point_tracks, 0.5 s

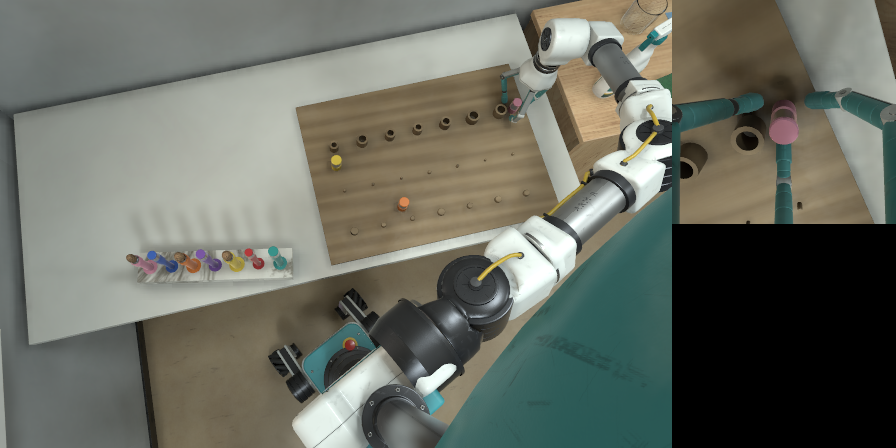R 471 -310 1311, 0 26 97, 73 66 -18, 44, tips 0 -28 200, 25 14 199, -25 14 200. Base. Camera 1212, 0 -26 -97
0: (530.4, 81.8, 1.195)
1: (503.5, 98.5, 1.316)
2: (522.6, 113.6, 1.305)
3: (0.000, -0.028, 0.200)
4: (0.025, 0.014, 0.199)
5: (-0.025, 0.014, 0.200)
base: (0.000, 0.000, 0.000)

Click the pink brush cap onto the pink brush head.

0: (530.5, 81.8, 1.195)
1: (506.6, 100.9, 1.314)
2: (519.6, 111.1, 1.307)
3: (0.000, -0.016, 0.200)
4: (0.018, 0.010, 0.199)
5: (-0.015, 0.008, 0.200)
